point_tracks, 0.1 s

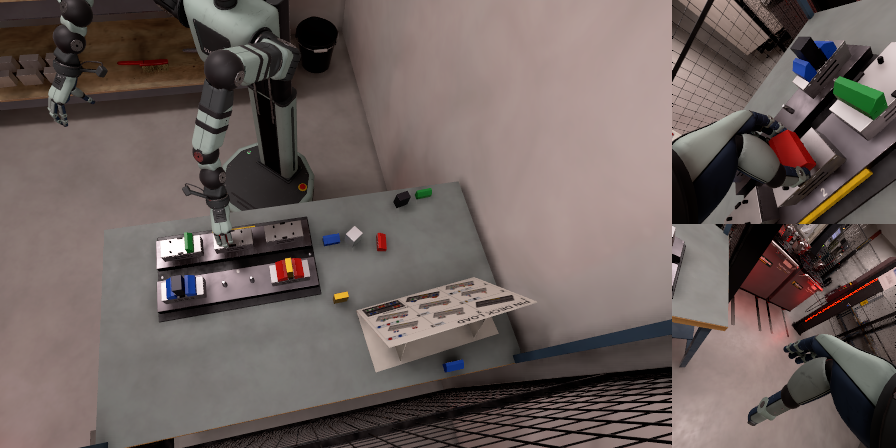R -739 -321 1128, -8 41 91, -56 73 -38, 81, tips 13 -10 103, 18 89 104, 3 90 105, -11 90 102. L -348 31 1204, -9 42 91, -20 -90 39, 51, tips 13 -8 104, 18 -71 105, 4 -72 106, -11 -64 102. Base. Camera 2129, 8 -41 -91
0: (53.0, 79.9, 1.019)
1: (91.0, 100.1, 1.148)
2: (62.4, 122.0, 1.109)
3: (0.013, -0.010, 0.103)
4: (0.018, 0.089, 0.104)
5: (0.003, 0.090, 0.105)
6: (-0.011, 0.090, 0.102)
10: (213.7, 216.2, 1.095)
11: (220.3, 222.7, 1.218)
12: (222.3, 243.7, 1.190)
13: (0.013, -0.008, 0.104)
14: (0.018, -0.071, 0.105)
15: (0.004, -0.072, 0.106)
16: (-0.011, -0.064, 0.102)
base: (0.000, 0.000, 0.000)

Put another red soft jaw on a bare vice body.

0: (52.9, 79.9, 1.019)
1: (90.9, 100.1, 1.148)
2: (62.3, 122.1, 1.109)
10: (212.8, 217.4, 1.098)
11: (220.4, 225.5, 1.218)
12: (221.8, 242.1, 1.196)
13: (0.016, -0.040, 0.097)
14: (0.017, -0.053, 0.103)
15: (0.004, -0.060, 0.104)
16: (-0.011, -0.065, 0.102)
base: (0.000, 0.000, -0.001)
